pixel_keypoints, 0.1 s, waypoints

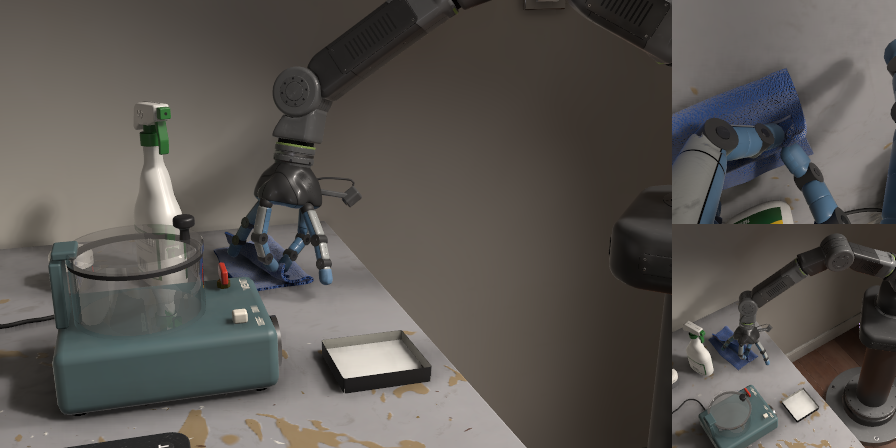R -86 59 1161, -16 98 9, -64 -3 -76, 3, tips 0 -11 144, 96 0 142, -1 8 143, -96 0 142. Camera 1145, -1 -96 -29

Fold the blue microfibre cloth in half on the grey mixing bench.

R453438500451557506430558493t500491502i514500491m501512504r486500491
